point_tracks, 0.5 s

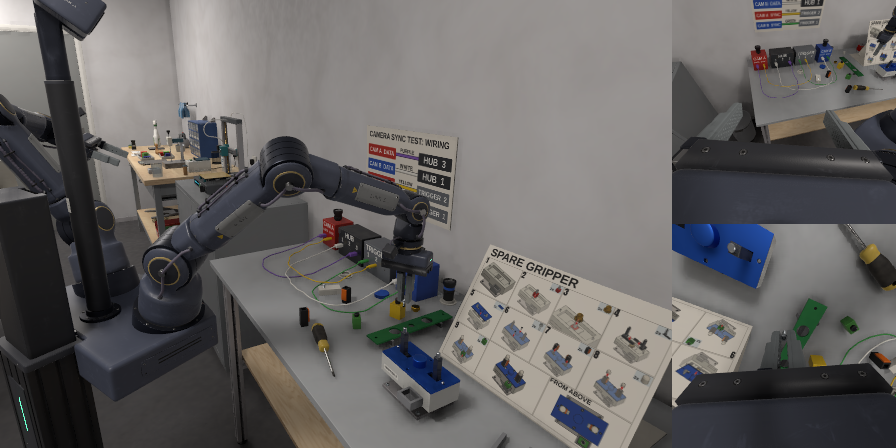R 166 175 1045, -1 95 30, -86 -16 49, 8. L -677 -208 1358, 87 35 34, 22 35 -91, 110. Base. Camera 1497, 0 -95 -30
0: (406.6, 249.0, 1.008)
1: (409.2, 296.9, 1.038)
2: (398.4, 294.1, 1.052)
10: (77.4, 140.8, 1.316)
11: (113.6, 161.2, 1.298)
12: (123.3, 152.6, 1.417)
base: (0.000, 0.000, 0.000)

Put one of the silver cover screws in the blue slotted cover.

0: (428.0, 277.6, 0.905)
1: (428.6, 329.5, 0.937)
2: (419.5, 326.9, 0.947)
10: (77.5, 140.9, 1.316)
11: (113.7, 161.2, 1.298)
12: (123.3, 152.6, 1.417)
